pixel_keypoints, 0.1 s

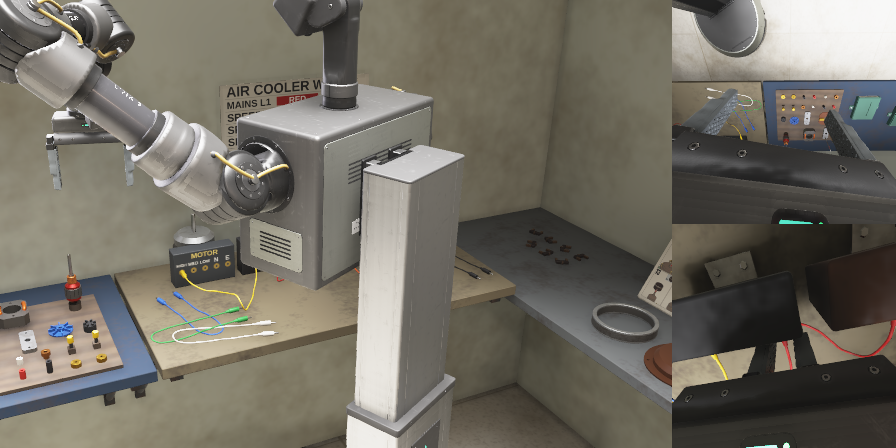R -144 83 2140, -5 90 44, 89 -16 42, 21. L -426 -77 1344, -2 92 39, -97 7 -21, 110. Base. Camera 969, 2 -92 -39

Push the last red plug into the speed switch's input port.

R449484499442544499455540499 L252334500 B500500500
